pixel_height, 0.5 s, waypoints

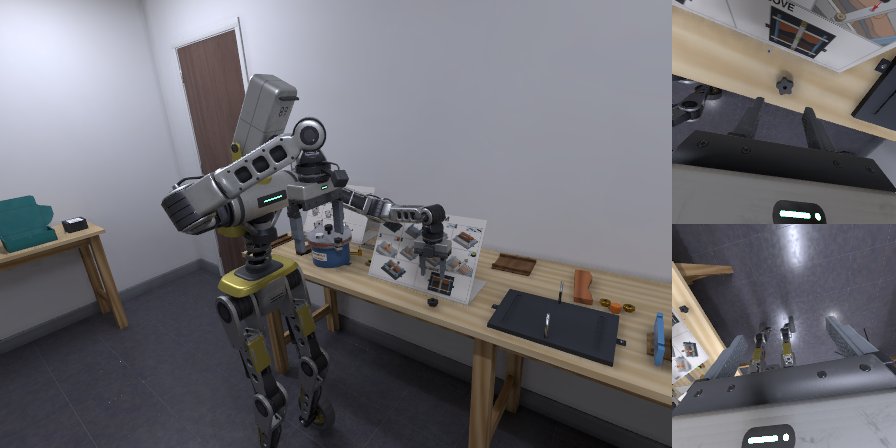R -55 262 683, 0 100 0, -64 0 -77, 110. L 278 573 1061, 0 100 0, 83 0 -56, 54. Base. Camera 699, -3 33 94, 100 9 0

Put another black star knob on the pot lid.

R320236437 L432275117500500500494 B500500500
